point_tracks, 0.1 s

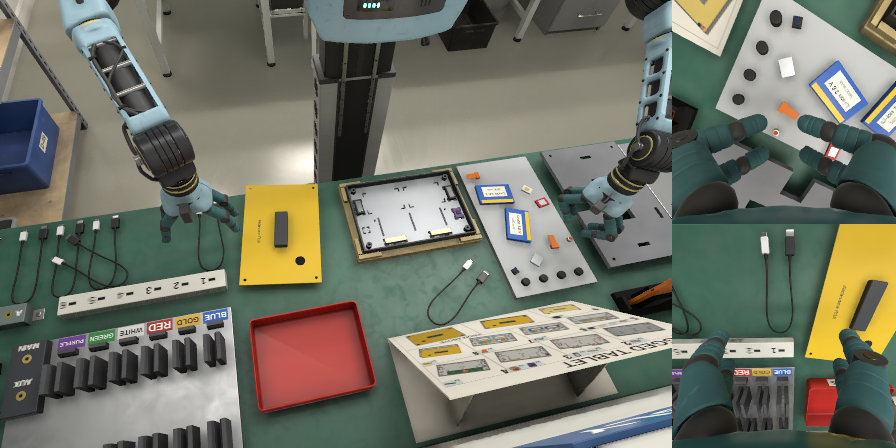R -265 1 790, -5 51 86, 98 -15 14, 112, tips 19 -66 131, 19 66 131, -19 66 131, -19 -66 131. L 525 7 889, -23 62 75, -64 -67 36, 25, tips 19 19 109, 19 -22 110, -19 -23 110, -19 23 110. Base. Camera 1631, 5 -51 -86
0: (182.5, 187.3, 0.687)
1: (164.6, 228.4, 0.780)
2: (233.7, 218.3, 0.799)
3: (0.019, -0.066, 0.131)
4: (0.019, 0.066, 0.131)
5: (-0.019, 0.066, 0.131)
6: (-0.019, -0.066, 0.131)
10: (614.2, 188.9, 0.799)
11: (564.7, 219.2, 0.897)
12: (582.4, 233.1, 0.881)
13: (0.019, 0.019, 0.109)
14: (0.019, -0.022, 0.110)
15: (-0.019, -0.023, 0.110)
16: (-0.019, 0.023, 0.110)
base: (0.000, 0.000, 0.000)

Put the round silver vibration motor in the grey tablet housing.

0: (182.5, 187.4, 0.687)
1: (164.6, 228.5, 0.780)
2: (233.7, 218.3, 0.799)
10: (610.7, 200.6, 0.828)
11: (565.6, 230.9, 0.924)
12: (579.3, 241.1, 0.912)
13: (0.019, 0.013, 0.107)
14: (0.019, -0.017, 0.107)
15: (-0.019, -0.018, 0.107)
16: (-0.019, 0.018, 0.107)
